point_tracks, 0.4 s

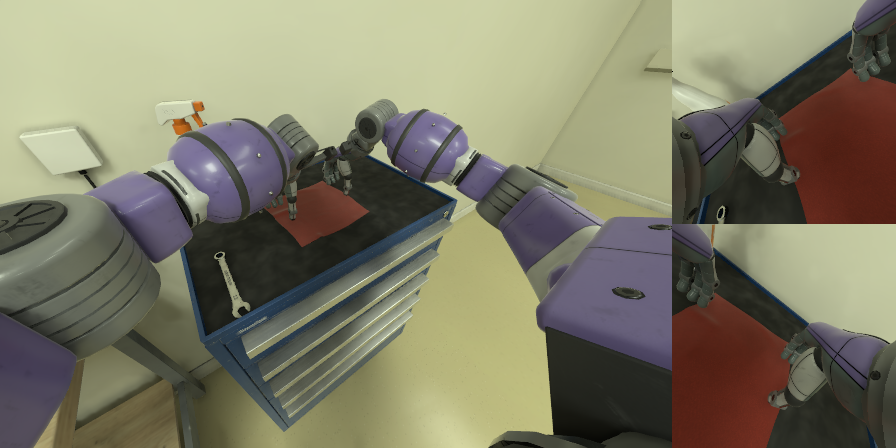R 5 -109 638, -1 76 65, -62 -52 59, 57, tips 15 11 124, 21 82 125, 4 83 125, -13 83 122. L -127 -40 558, -1 76 65, 62 51 -59, 55, tips 15 -12 124, 21 -82 125, 4 -82 125, -13 -83 121. Camera 372, 0 -76 -65
0: (337.5, 142.8, 0.559)
1: (345.5, 190.4, 0.615)
2: (328.6, 179.2, 0.660)
3: (0.015, 0.011, 0.124)
4: (0.021, 0.082, 0.125)
5: (0.004, 0.083, 0.125)
6: (-0.013, 0.083, 0.122)
10: (275.9, 161.8, 0.479)
11: (291.5, 214.4, 0.535)
12: (276.8, 200.1, 0.580)
13: (0.015, -0.012, 0.124)
14: (0.021, -0.082, 0.125)
15: (0.004, -0.082, 0.125)
16: (-0.013, -0.083, 0.121)

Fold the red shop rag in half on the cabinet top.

0: (337.7, 154.2, 0.579)
1: (345.4, 199.2, 0.635)
2: (329.0, 187.8, 0.680)
4: (0.022, 0.082, 0.125)
10: (278.1, 173.9, 0.498)
11: (293.0, 223.5, 0.554)
12: (278.6, 208.9, 0.598)
13: (0.015, -0.011, 0.124)
14: (0.021, -0.083, 0.125)
